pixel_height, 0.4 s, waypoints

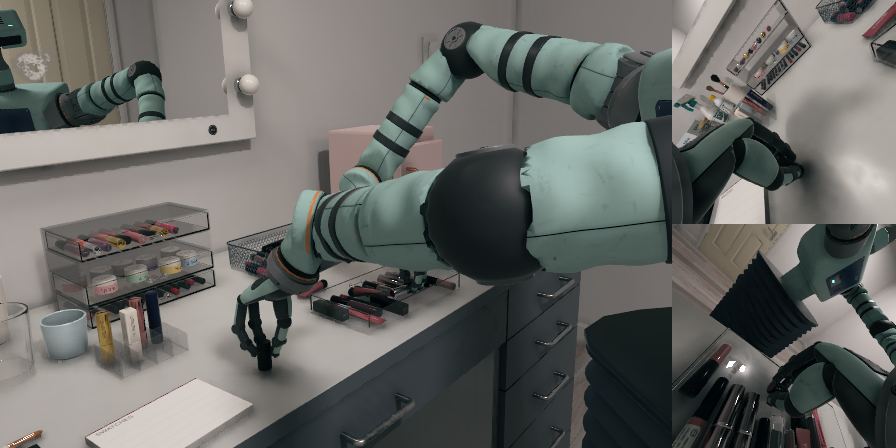R 116 333 891, 8 98 -19, 48 -21 -85, 13, tips 12 25 104, 18 49 105, 3 51 106. L -106 330 670, -3 100 -1, 89 2 -46, 9, tips 13 -27 104, 18 -47 105, 3 -52 105. Camera 365, -1 24 97, 100 4 0

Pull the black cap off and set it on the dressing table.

R413287022501501499487t507533484i498474485m500491496 L265349030500500500491t500491497i499505498m501507497
